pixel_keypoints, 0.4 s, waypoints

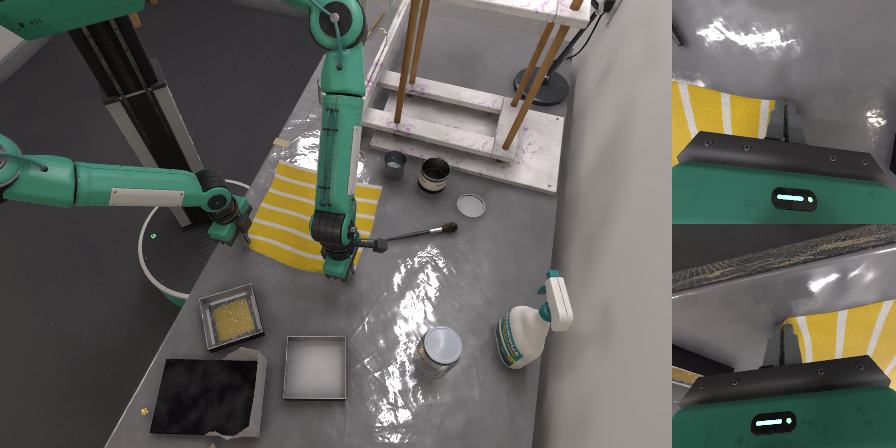R -228 45 1065, 17 56 81, 35 -80 48, 3. L 32 119 1017, 19 55 81, -34 81 -47, 3. Camera 948, -1 -52 -86

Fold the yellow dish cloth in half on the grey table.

R386480473401531473408516477 L503532471510580473514562476
